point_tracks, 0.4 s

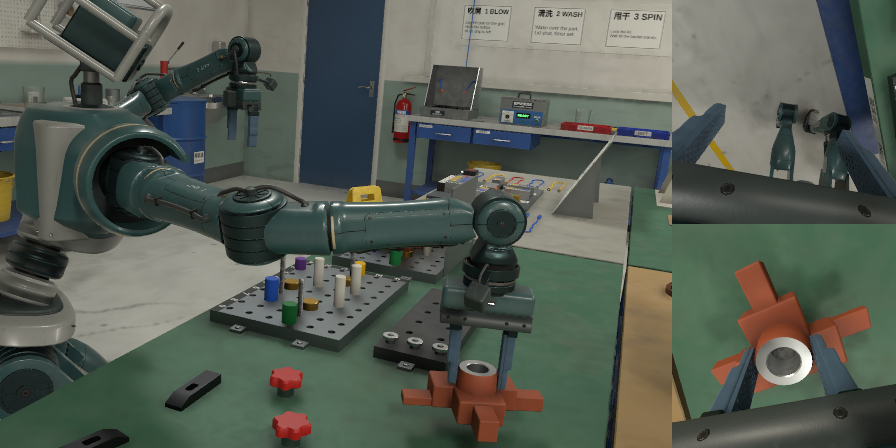R 182 194 874, -7 97 23, -99 -10 13, 51. L -229 -207 1647, -7 97 24, 52 24 -82, 110. Base. Camera 467, 7 -97 -24
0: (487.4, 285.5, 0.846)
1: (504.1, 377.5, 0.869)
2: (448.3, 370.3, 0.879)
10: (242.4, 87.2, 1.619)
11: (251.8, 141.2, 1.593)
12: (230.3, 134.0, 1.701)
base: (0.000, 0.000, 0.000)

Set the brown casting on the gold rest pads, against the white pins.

0: (486.9, 280.1, 0.846)
1: (500.1, 371.6, 0.870)
2: (452.1, 365.6, 0.878)
10: (242.0, 87.3, 1.619)
11: (251.5, 141.2, 1.594)
12: (230.0, 134.2, 1.701)
